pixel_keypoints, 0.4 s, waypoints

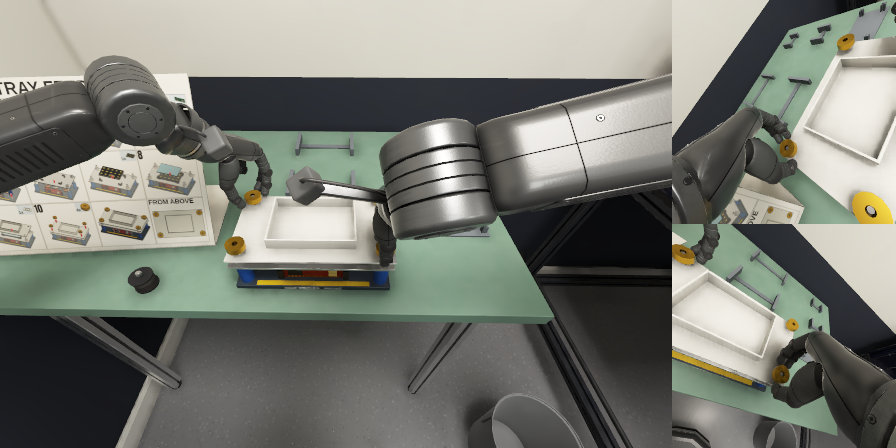R 72 33 412, 1 70 71, 15 -71 69, 32, tips 14 23 124, 24 71 126, 6 71 126, -10 41 58, -22 41 52. L -152 -52 495, 0 70 72, -54 60 -59, 33, tips 15 -23 124, 24 -72 126, 7 -72 125, -10 -41 56, -22 -42 51. Base. Head 1 35. Camera 422, 0 -69 -72

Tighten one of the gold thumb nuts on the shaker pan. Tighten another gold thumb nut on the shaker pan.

R561435501562551506536515497t500500500i499500499m501500500r499499508l501499507 L398361498415471490416440508t500500500i499500500m500502500r499500508l500503508 B500500500
